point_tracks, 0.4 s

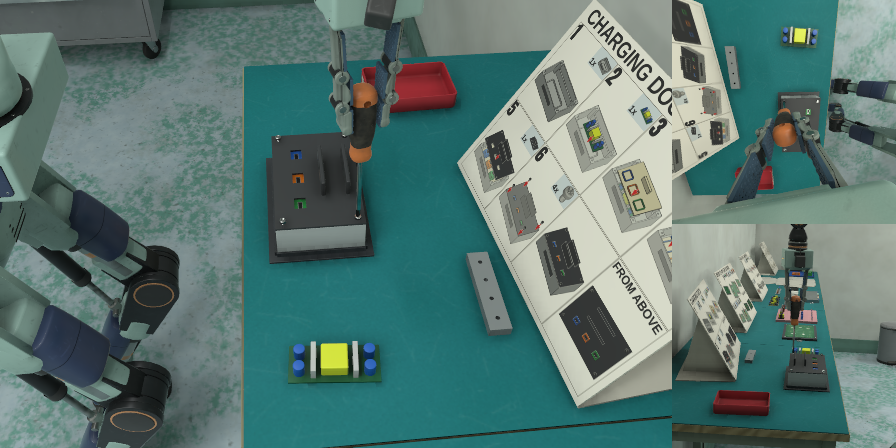R 31 -129 732, -1 68 73, -94 24 -23, 31. Base. Camera 687, 0 -68 -74
0: (366.8, 11.0, 0.644)
1: (383.0, 104.4, 0.738)
2: (341.2, 113.4, 0.726)
base: (0.000, 0.000, 0.000)

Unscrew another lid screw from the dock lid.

0: (367.5, 15.4, 0.648)
1: (365.4, 107.1, 0.742)
2: (361.2, 117.7, 0.729)
